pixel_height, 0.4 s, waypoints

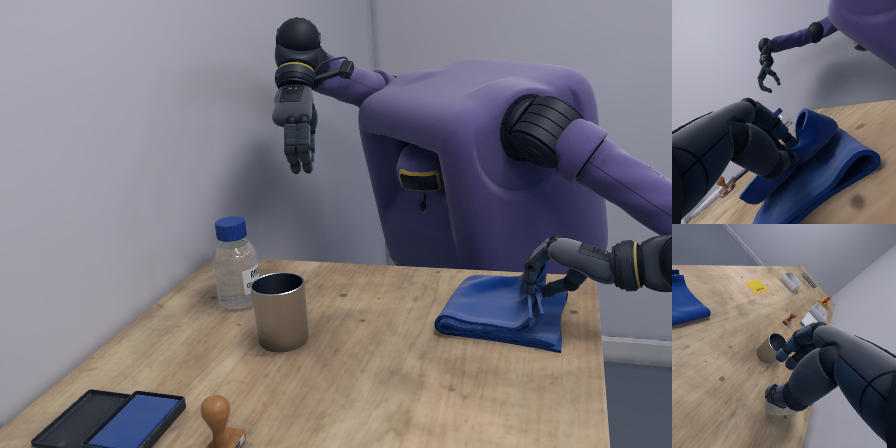R -69 256 1036, 0 100 -1, -18 -1 -98, 34, tips 17 16 105, 26 65 106, 7 65 106. L 248 424 876, -60 74 30, 66 67 -32, 0, tips 17 -28 105, 26 -42 107, 7 -42 107. Camera 478, -3 33 94, 100 8 0

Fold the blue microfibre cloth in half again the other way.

R304159222500500500499t500499500i500500500m500500500 L542285055t503471487i500521486m500512492
